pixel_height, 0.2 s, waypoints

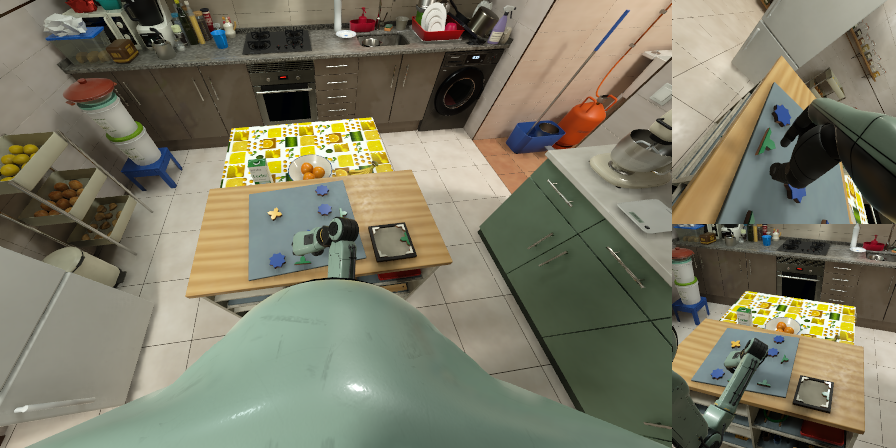R -103 774 370, -1 97 24, -100 -1 -1, 19, tips 19 30 149, 20 82 150, 8 53 89, -13 49 80. Camera 847, 0 84 54, 100 0 0

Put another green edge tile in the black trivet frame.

R303255061501491501500t500500500i500500500m500499500r499500500
